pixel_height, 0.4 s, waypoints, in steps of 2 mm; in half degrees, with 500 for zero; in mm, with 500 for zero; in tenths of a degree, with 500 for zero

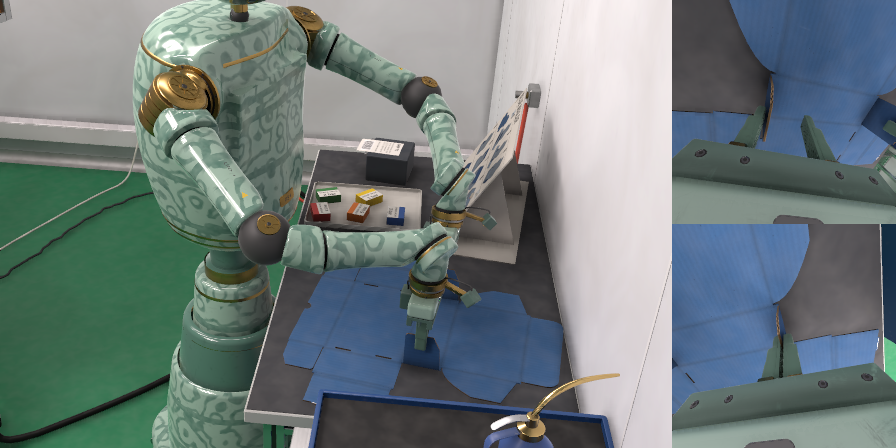R 188 1002 1270, 0 100 1, -28 1 -96, 2. L 244 1000 1480, -6 97 -22, -26 -22 -94, 51. Base. Camera 1912, 1 51 86, 100 -3 0

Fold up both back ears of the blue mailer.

R419345451499500501498 L439278456500500500499 B500500500
